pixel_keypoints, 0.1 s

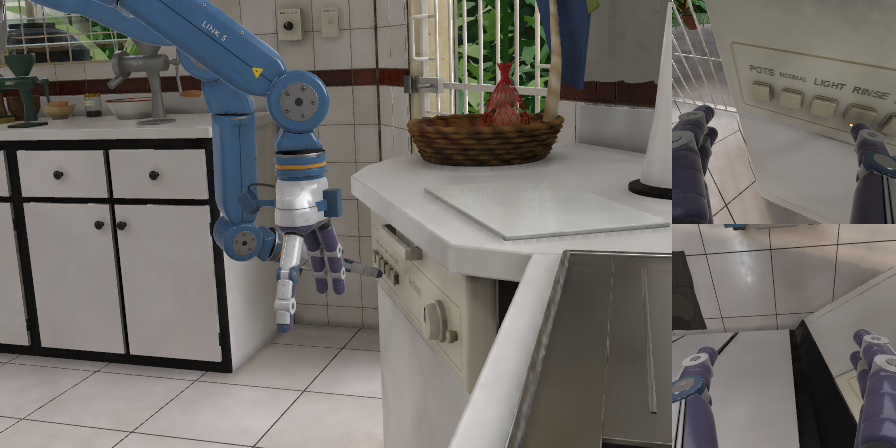R -32 89 986, 5 98 20, 33 -21 92, 126, tips 0 -75 146, 12 74 147, -12 74 147. L 32 73 1521, 85 22 49, 46 16 -87, 126, tips 0 75 146, 12 -74 147, -12 -74 147. Camera 1151, -5 -98 -21

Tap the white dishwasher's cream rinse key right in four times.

R466463500449639500493586500t500500500i500500500m500500500 L468537501544569502505545501t500500500
